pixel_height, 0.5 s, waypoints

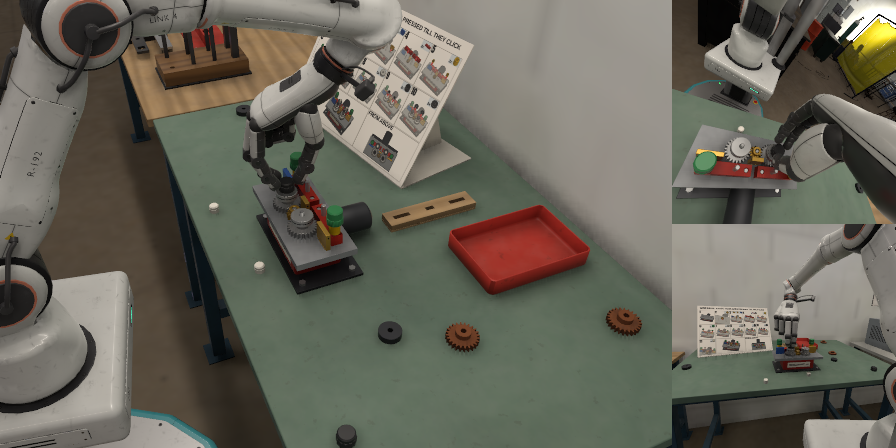R -83 623 886, 0 100 0, -100 0 -6, 18, tips 20 47 176, 33 87 178, 9 86 177, -14 58 85, -31 57 78. Base. Camera 755, 0 64 77, 100 0 0

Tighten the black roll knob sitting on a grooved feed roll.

R285176130500499500505t501498500i500502500m500502500r500501499l501500500 B500500500
